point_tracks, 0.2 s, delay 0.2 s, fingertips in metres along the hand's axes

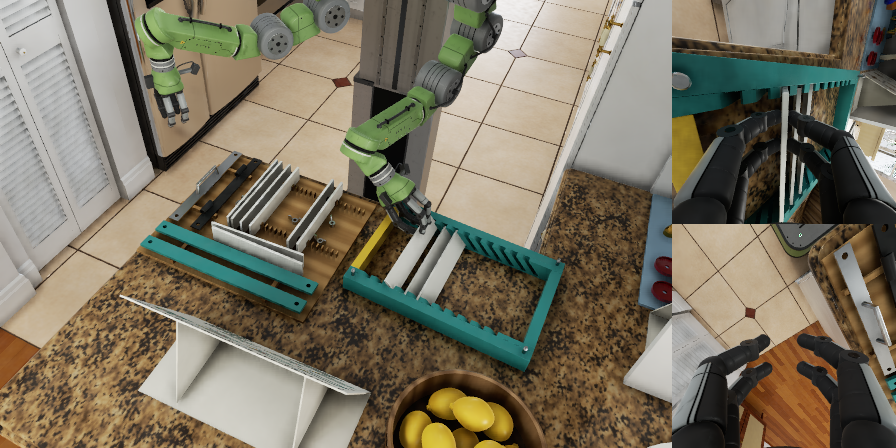R -438 -291 1535, -3 70 72, 53 62 -58, 29, tips 18 -23 147, 18 23 147, -18 23 147, -18 -22 146. L 208 4 1390, 61 74 30, 64 -23 -74, 1, tips 18 9 146, 18 -8 147, -18 -9 146, -18 9 146. Base. Camera 1053, 3 -69 -72
0: (164.8, 75.9, 1.449)
1: (169.5, 110.4, 1.549)
2: (176.2, 119.8, 1.520)
3 thumb: (0.018, -0.023, 0.147)
4 index: (0.018, 0.023, 0.147)
5 middle: (-0.018, 0.023, 0.147)
6 ring: (-0.018, -0.022, 0.146)
10: (391.8, 187.3, 1.354)
11: (423.4, 223.5, 1.382)
12: (416.8, 225.5, 1.398)
13 thumb: (0.018, 0.009, 0.146)
14 index: (0.018, -0.008, 0.147)
15 middle: (-0.018, -0.009, 0.146)
16 ring: (-0.018, 0.009, 0.146)
base: (0.000, 0.000, 0.000)

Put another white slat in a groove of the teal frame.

0: (164.7, 76.1, 1.448)
1: (169.5, 110.6, 1.549)
2: (176.2, 120.0, 1.520)
4 index: (0.018, 0.023, 0.146)
5 middle: (-0.018, 0.023, 0.146)
6 ring: (-0.018, -0.023, 0.146)
10: (396.8, 192.8, 1.361)
11: (427.7, 229.1, 1.388)
12: (421.6, 230.9, 1.403)
13 thumb: (0.018, -0.003, 0.141)
14 index: (0.018, 0.009, 0.138)
15 middle: (-0.018, 0.009, 0.138)
16 ring: (-0.018, -0.009, 0.138)
